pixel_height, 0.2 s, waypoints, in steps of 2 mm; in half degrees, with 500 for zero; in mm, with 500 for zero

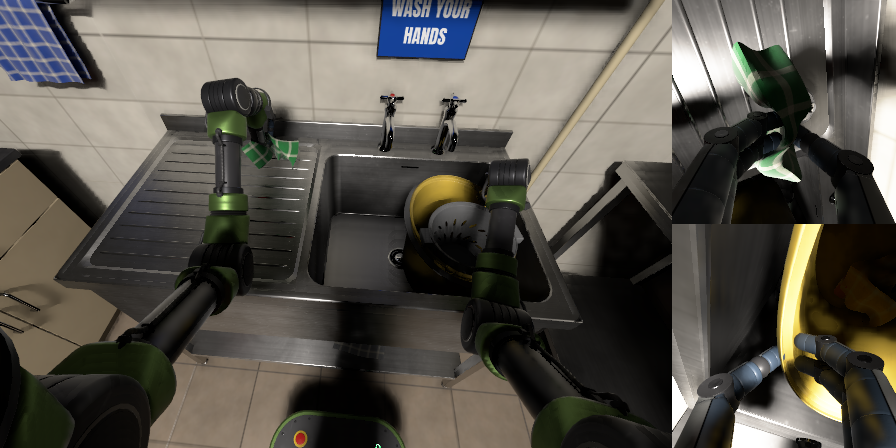R 465 634 616, 5 91 40, -90 22 -39, 8, tips 0 -8 145, 12 18 146, -12 17 146. L -192 490 708, 3 94 34, 34 -33 88, 0, tips 0 10 145, 12 -6 147, -12 -7 146. Camera 1513, 0 78 63, 100 0 0

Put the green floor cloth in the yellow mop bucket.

R489195440500500500492t500513494i500489497m500491497 L270137512500502500500t500477486i500520490m500517492
